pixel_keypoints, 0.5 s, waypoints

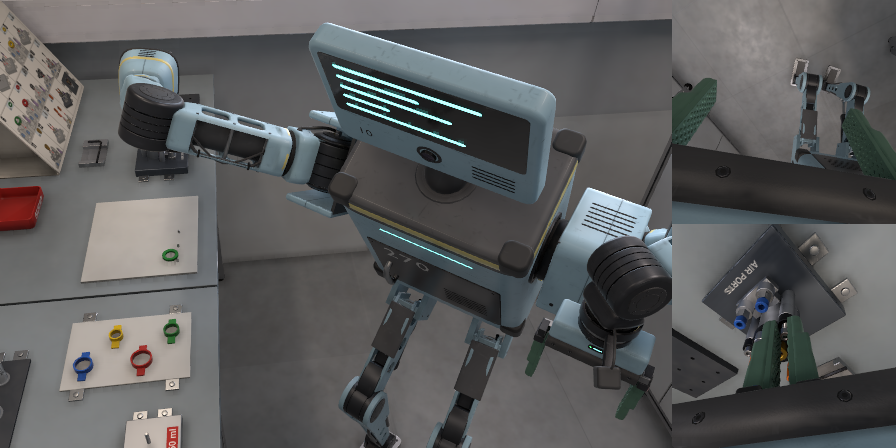R -419 -208 1510, -16 62 77, -35 69 -63, 8. L 318 215 838, -3 75 66, -85 -37 38, 110. Base. Camera 951, 3 -75 -66

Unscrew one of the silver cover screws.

R322312501326366499322373502 B500500500
